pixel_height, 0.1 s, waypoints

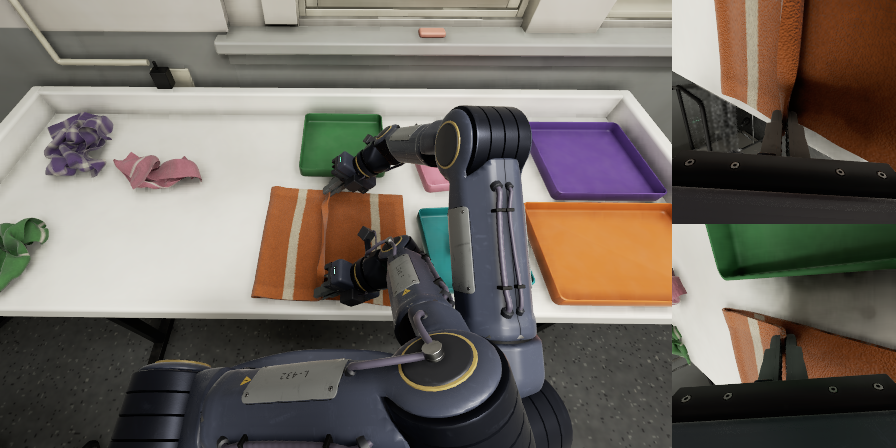R -19 655 545, -67 75 3, 75 67 -3, 4. L -32 655 257, -67 74 3, 74 67 -3, 4. Base. Head 0 56. Camera 681, 0 83 56, 100 0 0

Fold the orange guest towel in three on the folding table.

R326189031500500501519 L318292030500500501519 B500499500 E496498
